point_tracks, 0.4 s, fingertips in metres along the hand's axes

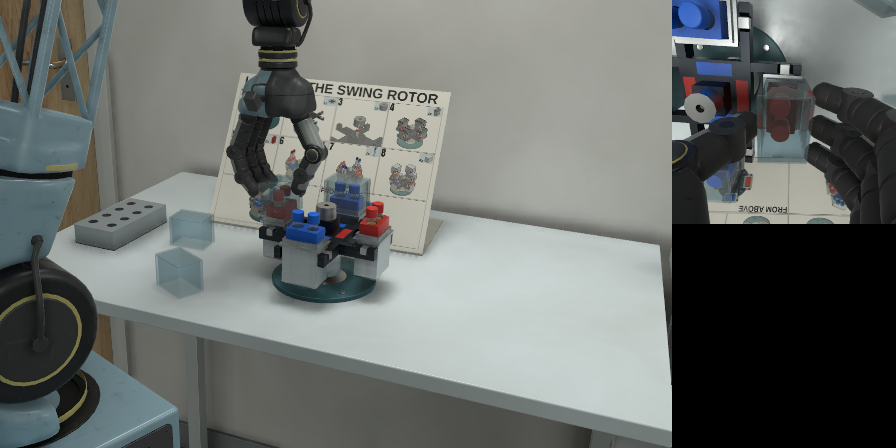R -89 -70 1182, -1 96 29, -92 -12 38, 41, tips 0 -33 175, 30 31 178, 0 31 178, -30 31 178. Base. Camera 514, 3 -93 -36
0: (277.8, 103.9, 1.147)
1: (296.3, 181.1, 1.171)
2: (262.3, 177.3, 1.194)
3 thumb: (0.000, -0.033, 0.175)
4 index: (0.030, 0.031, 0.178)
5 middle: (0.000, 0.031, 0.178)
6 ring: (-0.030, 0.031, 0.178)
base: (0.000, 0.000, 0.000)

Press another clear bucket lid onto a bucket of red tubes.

0: (279.6, 105.5, 1.144)
1: (292.9, 182.5, 1.172)
2: (267.1, 179.1, 1.189)
3 thumb: (0.000, -0.024, 0.173)
4 index: (0.030, 0.027, 0.177)
5 middle: (0.000, 0.027, 0.177)
6 ring: (-0.030, 0.026, 0.177)
